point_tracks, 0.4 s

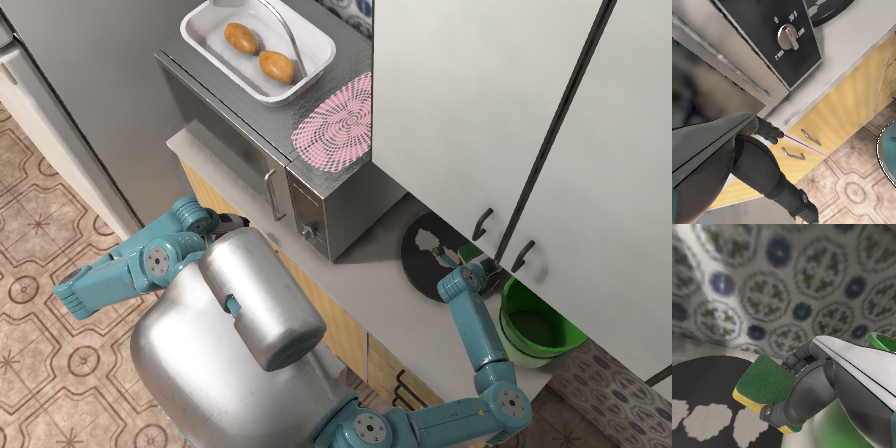R 348 90 1609, 0 8 100, 91 -41 3, 50, tips 16 12 125, 21 76 125, 4 78 126. L -274 55 1709, -14 60 79, -69 51 -51, 96, tips 15 12 123, 21 -106 124, 4 -106 125. Camera 1620, -4 -45 -89
0: (491.1, 259.3, 1.489)
1: (466.3, 266.6, 1.608)
2: (492.7, 254.5, 1.610)
3: (0.016, 0.012, 0.125)
4: (0.021, 0.076, 0.125)
5: (0.004, 0.078, 0.126)
10: (228.9, 216.0, 1.615)
11: (210.1, 256.7, 1.679)
12: (245.3, 233.0, 1.739)
13: (0.015, 0.012, 0.123)
14: (0.021, -0.106, 0.124)
15: (0.004, -0.106, 0.125)

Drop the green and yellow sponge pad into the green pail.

0: (496.6, 258.8, 1.397)
1: (475.9, 251.6, 1.519)
2: (498.3, 241.4, 1.511)
3: (0.015, 0.016, 0.125)
4: (0.021, 0.074, 0.125)
5: (0.004, 0.075, 0.125)
10: (228.9, 216.1, 1.615)
11: (210.1, 256.7, 1.679)
12: (245.3, 233.1, 1.739)
